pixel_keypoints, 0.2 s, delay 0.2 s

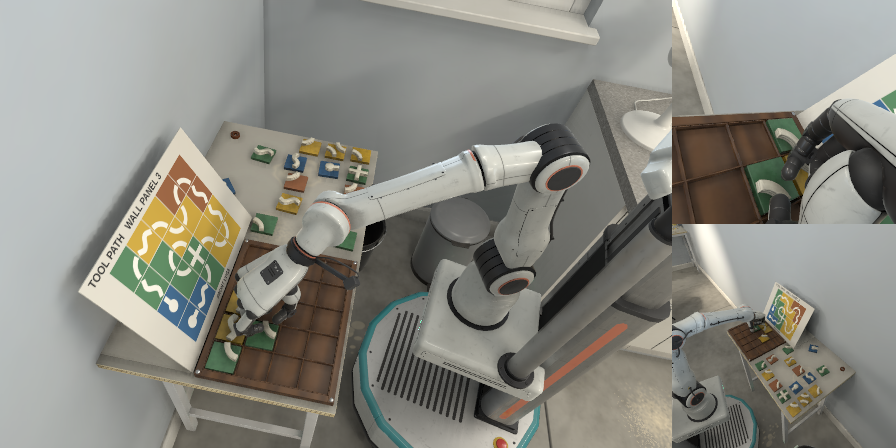R -147 216 966, -14 65 75, -83 33 -44, 8, tips 25 45 155, 25 86 156, 9 63 92, -14 59 81, -31 58 74. Base. Camera 930, 11 -63 -77

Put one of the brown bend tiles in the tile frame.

R452543539454592530444595536t499501499i500500500m500500509r500498510l501498507 B500500500
